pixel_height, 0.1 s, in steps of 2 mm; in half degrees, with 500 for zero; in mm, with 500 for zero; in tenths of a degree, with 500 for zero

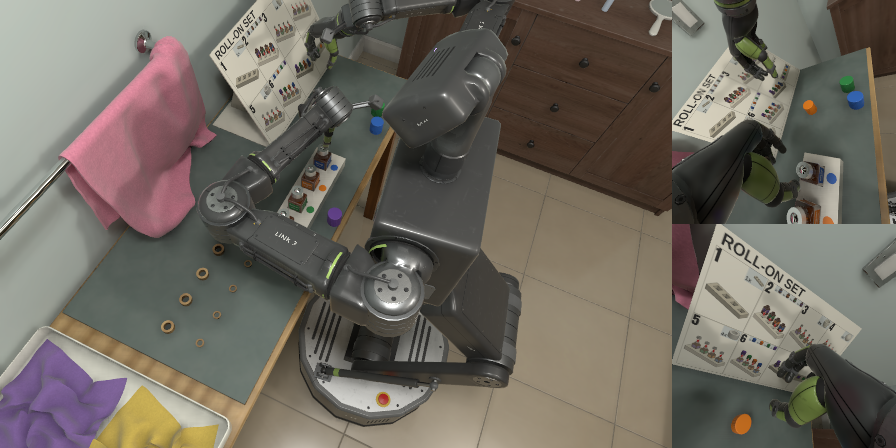R 17 854 967, 0 100 -1, -74 1 67, 33, tips 15 23 124, 23 71 125, 6 71 125, -10 41 66, -21 39 60. L 22 894 756, 0 100 -2, 27 -2 -96, 27, tips 15 -17 124, 15 -76 125, 6 -43 74, -10 -40 66, -22 -39 60. Base. Camera 1836, 5 87 49, 100 -6 0

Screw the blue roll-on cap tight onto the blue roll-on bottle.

R321059491500500500501t500500500i500500500m500500501r500500500l500499500 L314135471500497500501t500500500i500500500m500500500r500500500l500500500 B493495487
